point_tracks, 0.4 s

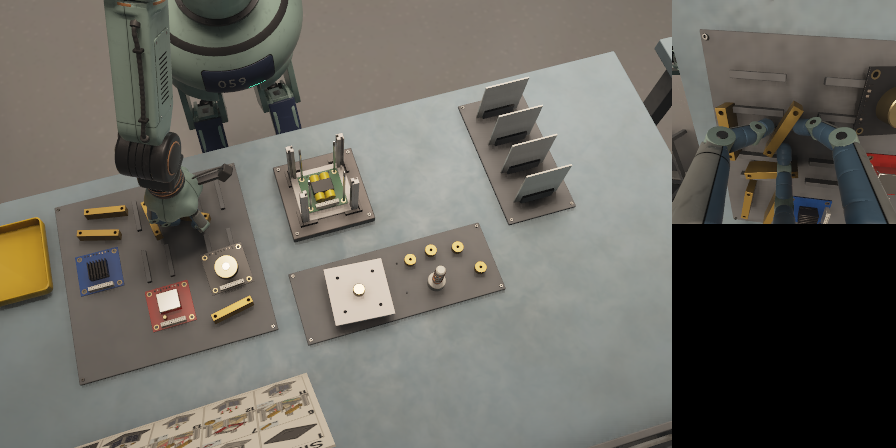R -261 -15 1230, 1 33 94, -17 93 -33, 26, tips 0 -21 147, 18 10 147, -18 11 146. Base. Camera 1136, 0 -41 -91
0: (169.8, 188.3, 1.117)
1: (189.1, 202.4, 1.237)
2: (182.8, 226.6, 1.222)
3: (0.000, -0.021, 0.147)
4: (0.018, 0.010, 0.147)
5: (-0.018, 0.011, 0.146)
base: (0.000, 0.000, 0.000)

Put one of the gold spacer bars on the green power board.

0: (169.9, 188.6, 1.118)
1: (188.3, 206.0, 1.236)
2: (183.8, 223.4, 1.225)
3: (0.000, -0.015, 0.147)
4: (0.012, 0.007, 0.147)
5: (-0.013, 0.007, 0.146)
